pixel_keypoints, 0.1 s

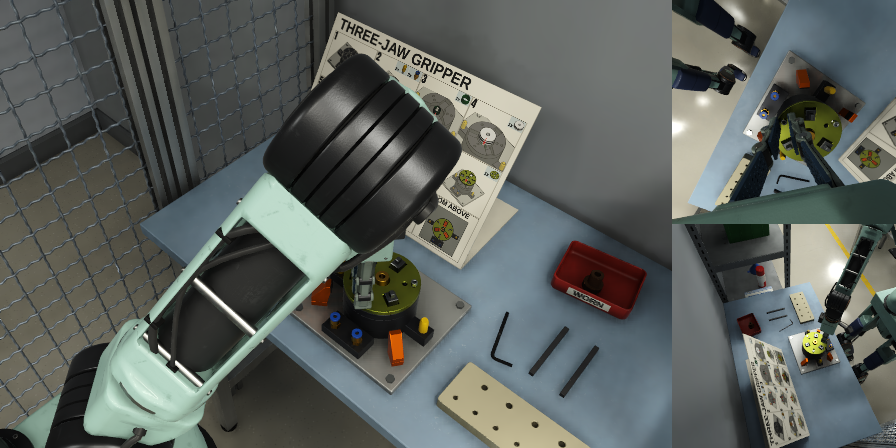R 38 98 938, 0 67 74, -8 -74 67, 16. Base. Camera 867, 1 -67 -74

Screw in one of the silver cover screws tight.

R528519500530611502519585499 B500500500
